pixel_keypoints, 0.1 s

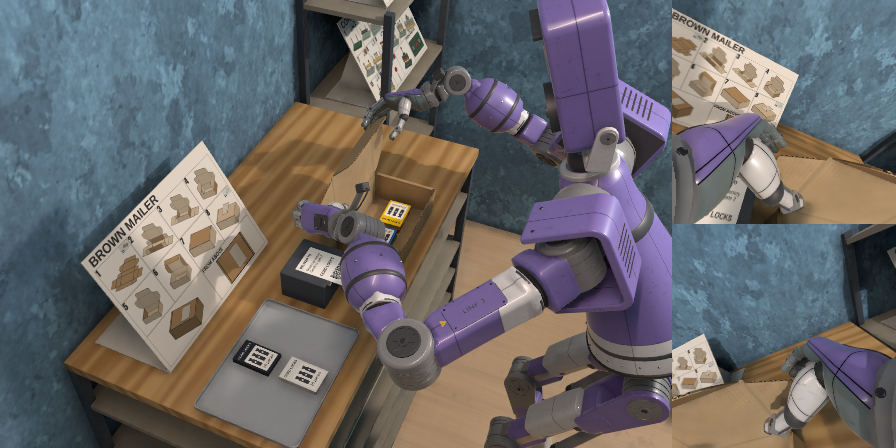R 108 -236 1808, -54 83 -12, -74 -39 55, 70, tips 15 4 125, 21 89 126, 4 89 126, -13 90 122. L -25 -38 1599, 15 -19 97, 99 2 -15, 71, tips 15 -4 124, 21 -90 125, 4 -90 125, -12 -90 121. Base. Camera 2067, 0 -73 -68

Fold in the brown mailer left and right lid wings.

R568299500555365501530349499t500502500i500498500m500498500r500498500 L478487500507473500470472500t500497500i500503500m500503500r500502500
